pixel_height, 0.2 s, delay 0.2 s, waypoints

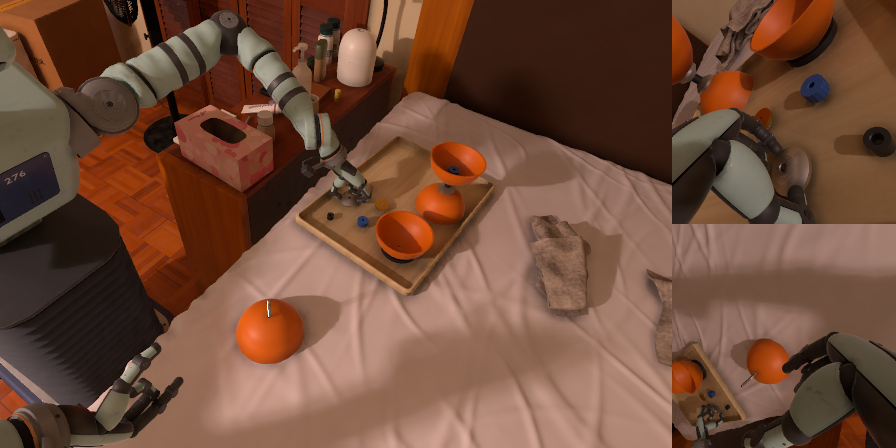R -163 484 188, 52 0 85, 15 98 -10, 45, tips 13 0 105, 13 78 106, 5 37 62. L 95 683 706, 0 100 0, -98 -1 20, 23, tips 13 -15 91, 14 -63 91, 5 -37 55. Base. Camera 687, 7 74 67, 100 -9 0

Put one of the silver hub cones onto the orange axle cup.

R162370203500499499499t500501500i500500500m500500500 L349195020500501500497t500498499i500502500m500500501 B500500500
